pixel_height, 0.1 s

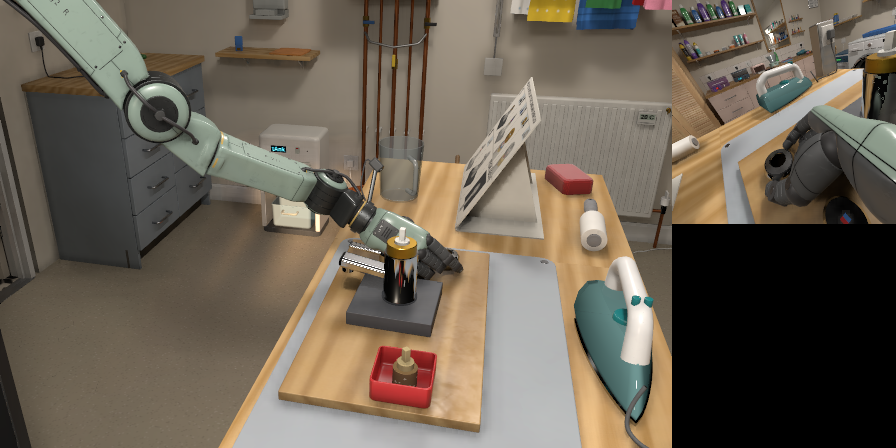R 206 574 1085, 71 61 35, 44 0 -90, 39, tips 20 16 149, 20 96 150, 8 52 89, -14 49 80. Base. Camera 607, 0 42 91, 100 0 0

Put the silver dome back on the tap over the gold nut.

R442257032500500500494t500504500i500495500m500500500r500500500 B500500500
